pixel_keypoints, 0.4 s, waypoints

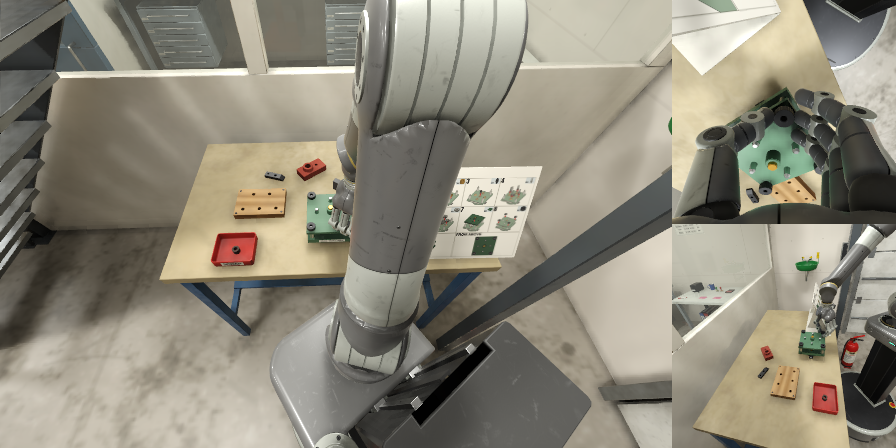R 49 -3 822, 0 57 82, -55 68 -48, 25, tips 0 -25 176, 30 22 178, 0 23 179, -30 22 178. Base. Head -36 55. Camera 796, 0 -57 -82

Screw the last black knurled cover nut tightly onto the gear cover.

R517459500519494490510498510t500508497i500496499m500494498r500496499 B500500500
